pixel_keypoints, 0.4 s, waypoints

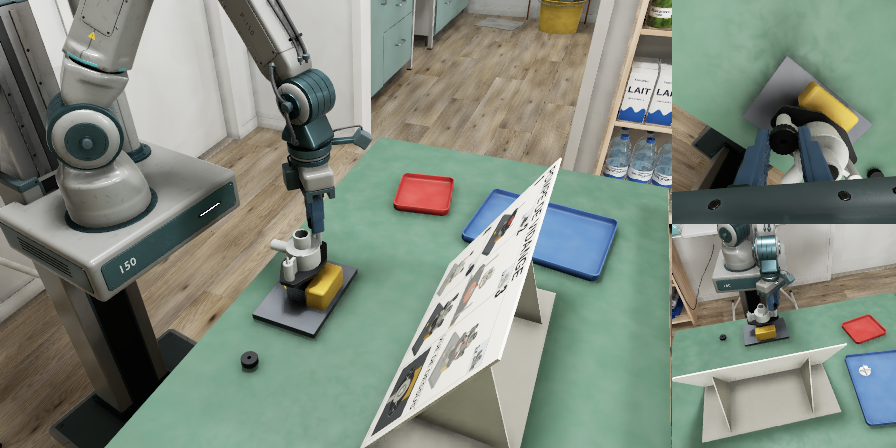R -36 -7 932, 4 81 58, 29 55 -78, 26. Camera 674, -4 -81 -59

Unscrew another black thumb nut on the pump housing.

R474401500473491485484493517
